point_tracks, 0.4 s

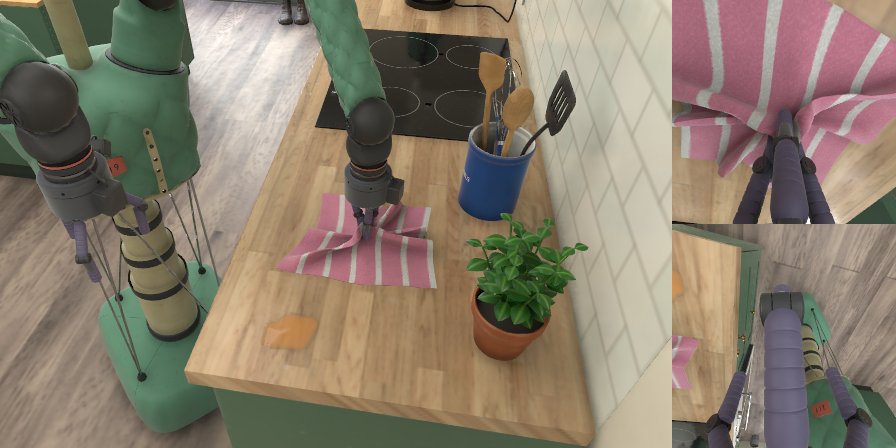R -329 35 752, 0 72 69, -81 40 -42, 102. L 57 13 1004, 1 73 69, -82 40 -41, 5. Camera 1648, 0 -72 -69
0: (77.1, 182.9, 0.669)
1: (146.6, 230.3, 0.778)
2: (61.6, 266.2, 0.727)
10: (366.8, 180.7, 0.922)
11: (359.6, 232.5, 0.999)
12: (369.9, 227.2, 1.009)

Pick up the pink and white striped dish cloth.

0: (76.3, 182.6, 0.669)
1: (146.1, 230.0, 0.777)
2: (61.1, 266.0, 0.727)
10: (351.4, 158.9, 0.846)
11: (347.7, 218.3, 0.920)
12: (356.8, 213.9, 0.928)
